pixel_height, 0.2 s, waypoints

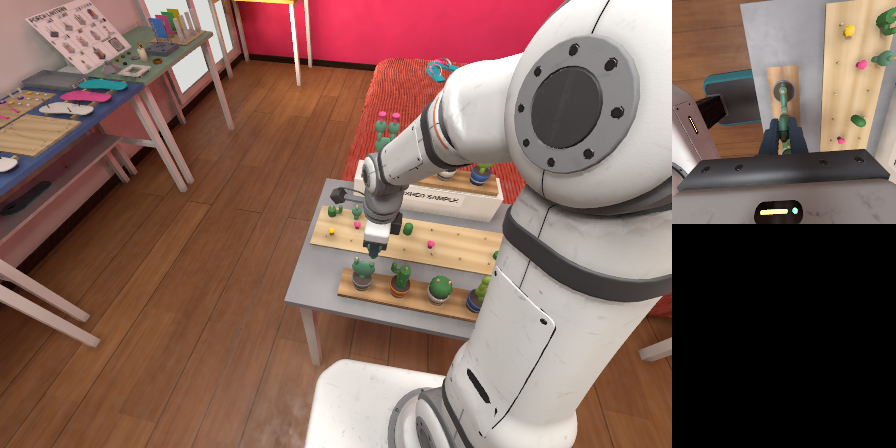R 88 554 389, 0 100 0, 21 0 98, 13. Base. Camera 752, 0 77 64, 100 0 0

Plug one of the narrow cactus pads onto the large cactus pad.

R373249188500500500494 B501500500
